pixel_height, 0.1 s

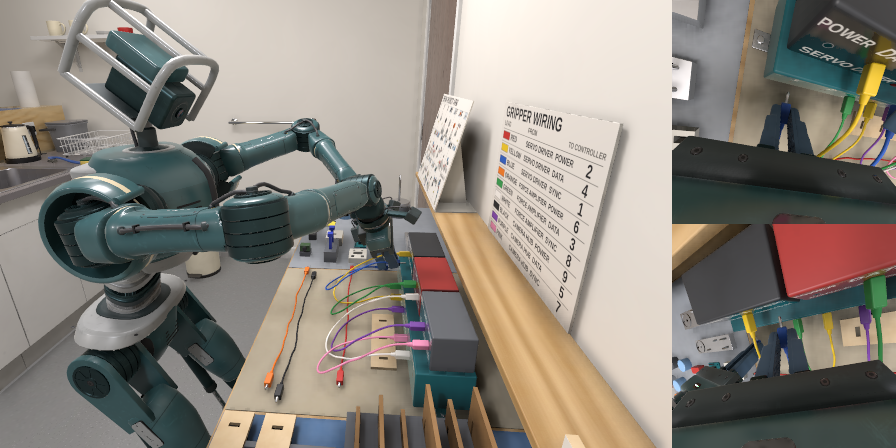R 126 394 786, 37 88 30, -9 35 -93, 11. L 113 456 888, 33 91 -25, -10 -23 -97, 11. Base. Camera 506, 0 36 93, 100 1 0

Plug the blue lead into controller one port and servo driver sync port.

R393259112500500500489 L381263050500500500489 B500500500
